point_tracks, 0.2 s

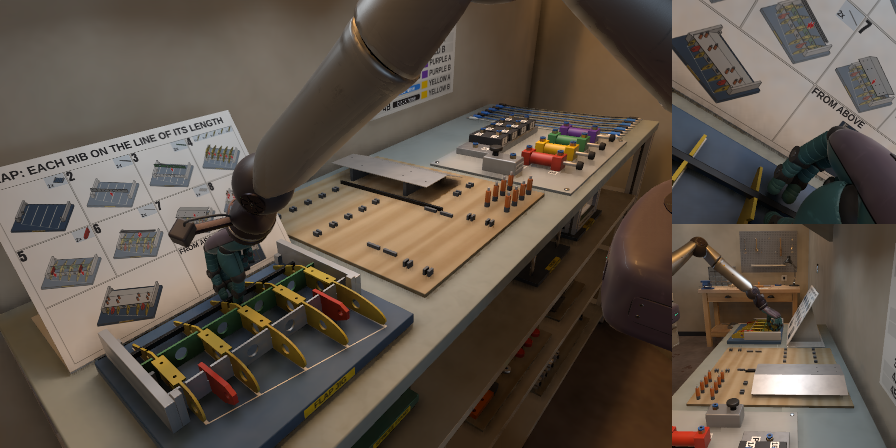R -163 109 694, 6 90 43, -67 -28 68, 13, tips 15 32 124, 24 61 126, 6 61 125, -10 40 64, -22 40 58. Base. Camera 444, -7 -89 -46
0: (218.4, 223.8, 0.643)
1: (237.1, 296.5, 0.683)
2: (226.2, 288.2, 0.706)
3: (0.015, 0.032, 0.124)
4: (0.024, 0.061, 0.126)
5: (0.006, 0.061, 0.125)
6: (-0.010, 0.040, 0.064)
7: (-0.022, 0.040, 0.058)
base: (0.000, 0.000, 0.000)

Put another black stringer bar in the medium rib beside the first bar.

0: (218.5, 223.5, 0.642)
1: (237.2, 296.3, 0.683)
2: (226.3, 287.9, 0.706)
6: (-0.010, 0.040, 0.066)
7: (-0.022, 0.040, 0.059)
